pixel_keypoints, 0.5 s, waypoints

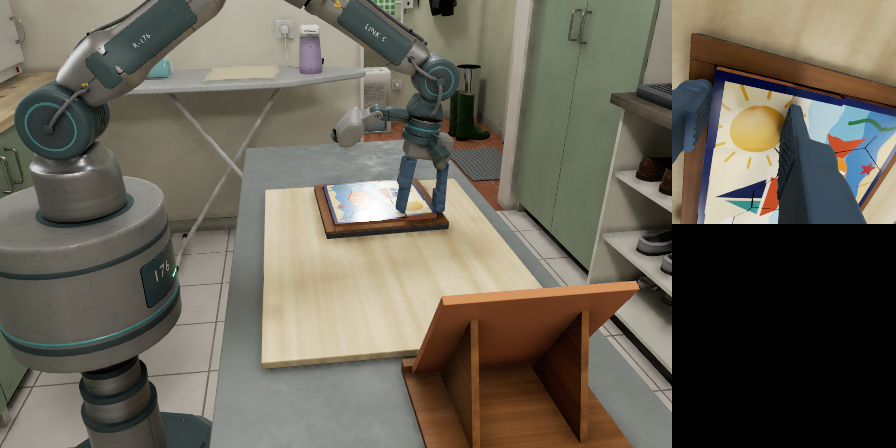R 134 -37 1089, -16 90 41, -98 -10 -17, 57. Base. Camera 1355, -2 -90 -44

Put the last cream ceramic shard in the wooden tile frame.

R581383500590474501544466499 B500500500
